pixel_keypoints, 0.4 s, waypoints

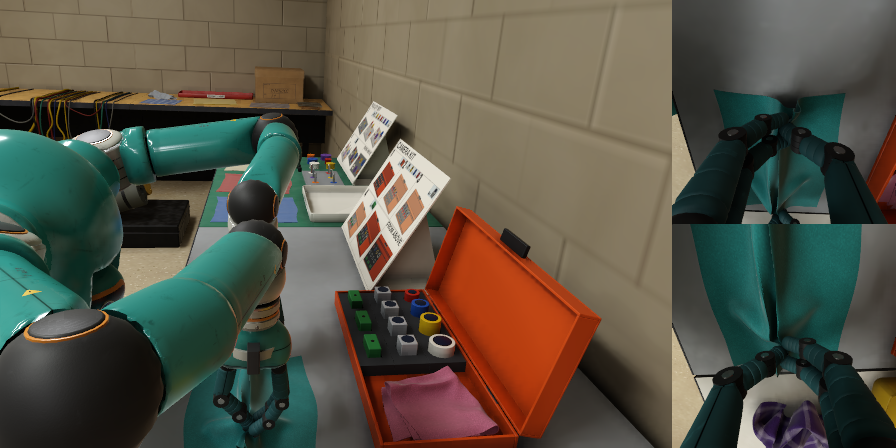R -106 251 666, -6 94 34, 99 1 15, 0, tips 0 -6 145, 12 6 147, -12 2 145. L -132 192 827, -5 94 33, 99 0 15, 0, tips 0 4 143, 12 -3 146, -12 4 143. Base. Camera 518, 5 -94 -34

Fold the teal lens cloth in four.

R416655502t500519488i500483491m500486493 L415565501422667501406667501t500484490i500515492m500510494 B500500500
